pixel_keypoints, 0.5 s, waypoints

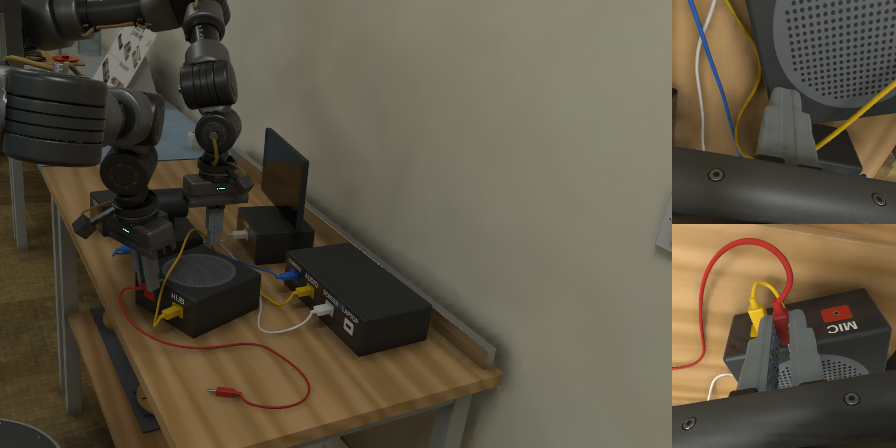R -307 93 1100, -1 86 50, -78 -32 53, 10. L -229 25 1257, -11 92 38, -87 10 -49, 0. Base. Camera 635, 12 -92 -38

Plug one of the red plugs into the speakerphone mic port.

R292496513306592515298586510 L380437504370528502384526505 B500500499
